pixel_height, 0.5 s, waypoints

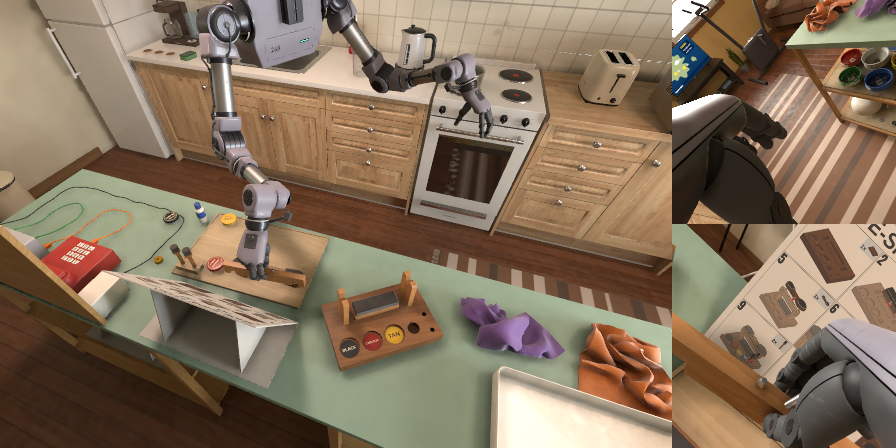R -221 774 554, 0 100 0, -18 0 -98, 13, tips 15 32 124, 22 60 125, 5 60 125, -12 42 56, -28 40 51. L 501 636 1110, 0 100 0, -68 0 74, 96, tips 15 12 123, 26 -105 124, 5 -106 125, -16 -106 122, -40 -102 103. Base. Camera 892, -1 72 69, 100 1 0

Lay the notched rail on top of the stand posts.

R278257213500471500487t502518494i499492497m500491496r500501499l500500500 L469128256 B500500500
